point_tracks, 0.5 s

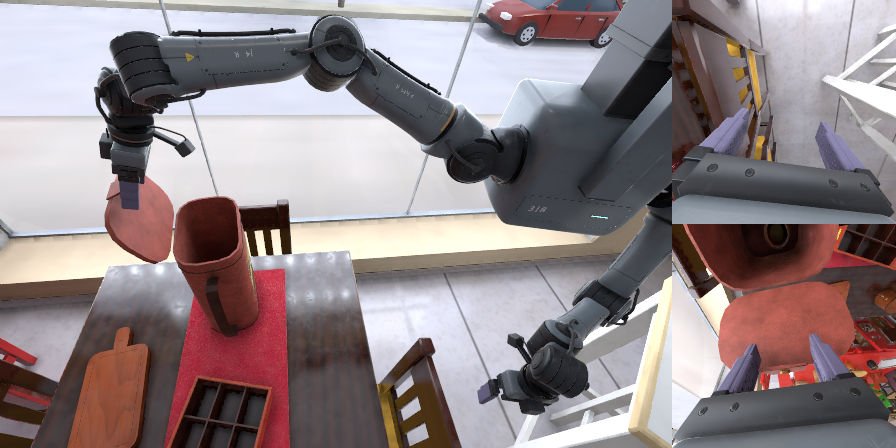R -409 -69 620, -38 69 62, 27 72 -64, 69. L 394 409 715, -7 67 74, 99 13 -3, 94. Base. Camera 1700, 7 -67 -74
0: (131.1, 137.9, 0.546)
1: (135.9, 175.3, 0.648)
2: (129.2, 204.1, 0.591)
10: (531.5, 383.6, 0.627)
11: (528.5, 402.0, 0.714)
12: (479.3, 395.0, 0.717)
base: (0.000, 0.000, 0.000)

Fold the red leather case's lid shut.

0: (131.0, 137.8, 0.545)
1: (135.2, 176.3, 0.645)
2: (129.2, 202.3, 0.594)
